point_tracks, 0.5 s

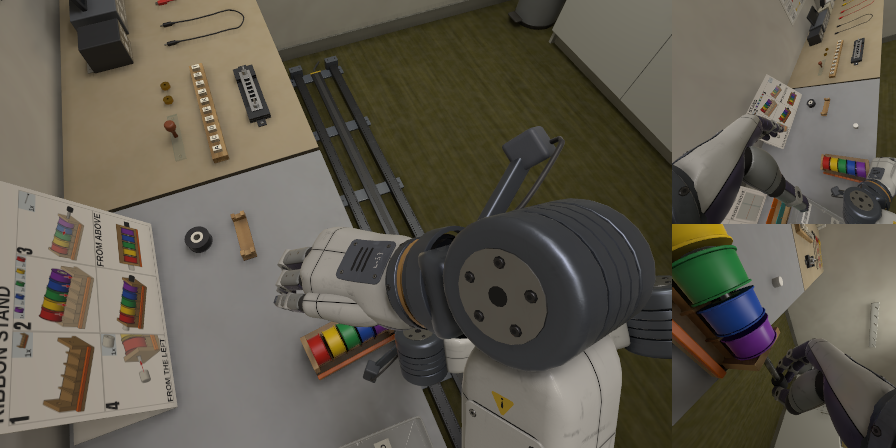R 164 145 785, 52 16 84, -48 -76 43, 13, tips 16 32 124, 25 61 125, 4 60 124, -9 40 58, -19 35 60. L 19 67 391, 4 47 88, 90 37 -23, 96, tips 15 12 123, 21 -106 124, 4 -106 125, -13 -107 122, -28 -104 102. Base. Camera 814, -4 -47 -88
0: (393.9, 295.7, 0.684)
1: (422.3, 302.9, 0.778)
2: (412.8, 288.7, 0.792)
3: (0.016, 0.032, 0.124)
4: (0.025, 0.061, 0.125)
5: (0.004, 0.060, 0.124)
6: (-0.009, 0.040, 0.058)
7: (-0.019, 0.035, 0.060)
10: (355.3, 237.6, 0.285)
11: (409.4, 315.5, 0.377)
12: (302.8, 267.9, 0.405)
13: (0.015, 0.012, 0.123)
14: (0.021, -0.106, 0.124)
15: (0.004, -0.106, 0.125)
16: (-0.013, -0.107, 0.122)
17: (-0.028, -0.104, 0.102)
base: (0.000, 0.000, 0.000)

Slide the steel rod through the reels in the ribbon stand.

0: (372.1, 307.3, 0.675)
1: (401.3, 310.3, 0.771)
2: (395.8, 301.6, 0.780)
3: (0.019, 0.069, 0.106)
4: (0.021, 0.041, 0.117)
5: (0.005, 0.043, 0.116)
6: (-0.010, 0.041, 0.058)
7: (-0.018, 0.035, 0.060)
10: (355.1, 238.1, 0.285)
11: (409.3, 315.9, 0.377)
12: (302.7, 268.2, 0.405)
